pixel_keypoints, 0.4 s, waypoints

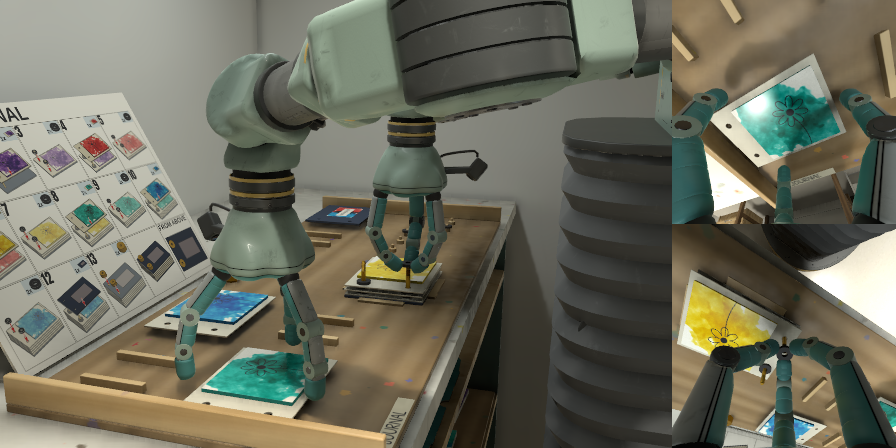R 93 46 934, 0 97 23, -31 22 -92, 14, tips 0 -15 146, 13 8 146, -13 8 146. L -68 129 692, -1 98 22, 32 -20 93, 130, tips 0 73 147, 63 -36 147, -63 -36 147. Base. Camera 325, 0 -97 -23

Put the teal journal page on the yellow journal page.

R574417502574552494570558508t500504498i495497497m505496497 L426541503458678506392774500t500500500i500500500m500500500 B500500500
